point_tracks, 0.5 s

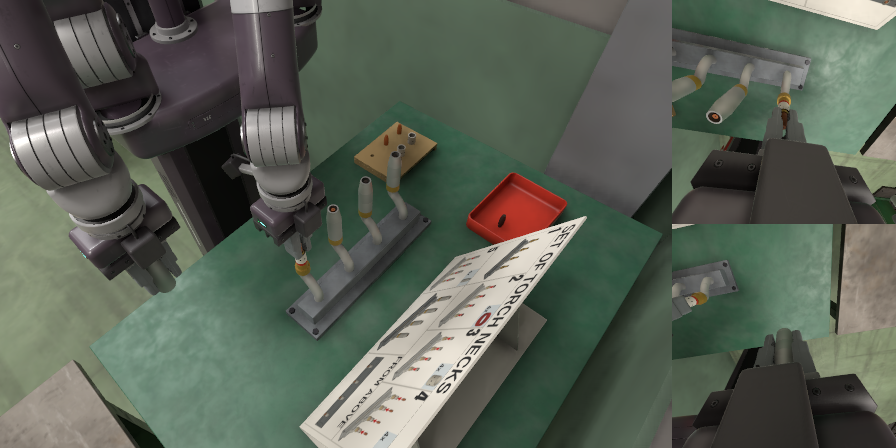R -229 65 562, 5 60 80, -67 61 -42, 25. L -59 33 669, 5 59 81, -68 61 -41, 9. Base. Camera 1581, -5 -60 -80
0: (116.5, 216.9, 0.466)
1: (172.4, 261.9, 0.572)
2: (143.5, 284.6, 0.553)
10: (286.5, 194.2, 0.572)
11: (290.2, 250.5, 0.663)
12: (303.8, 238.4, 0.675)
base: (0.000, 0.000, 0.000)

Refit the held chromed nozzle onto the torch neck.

0: (116.4, 217.0, 0.466)
1: (169.0, 264.7, 0.569)
2: (147.0, 282.0, 0.555)
10: (285.6, 192.3, 0.569)
11: (285.8, 252.3, 0.657)
12: (306.4, 234.1, 0.675)
